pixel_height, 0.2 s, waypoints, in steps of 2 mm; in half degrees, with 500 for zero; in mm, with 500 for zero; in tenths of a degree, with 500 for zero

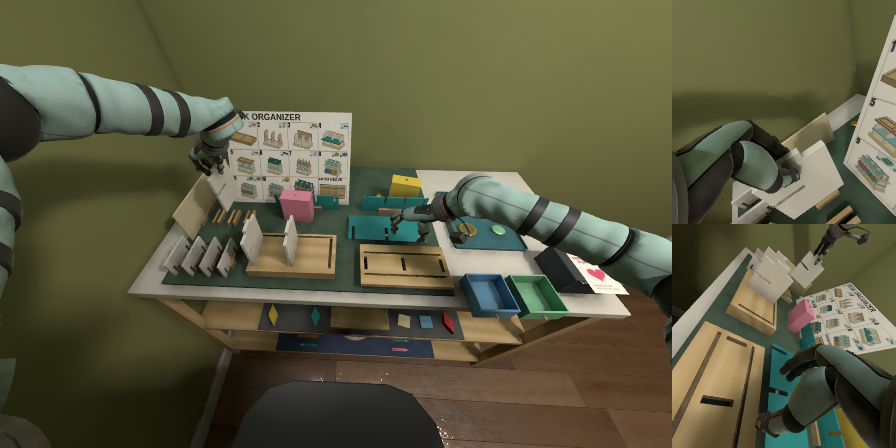R 186 468 368, 0 100 0, -85 0 53, 54, tips 12 6 104, 17 73 105, 3 73 105. L -327 365 511, 1 96 26, 100 0 -5, 3, tips 12 -31 104, 17 -46 106, 3 -47 105. Base. Camera 1380, 0 75 66, 100 0 0

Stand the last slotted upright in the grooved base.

R406234456t500500500i500499500m500499500 L242162522499500500497t502486494i500511496m501504498 B501499500
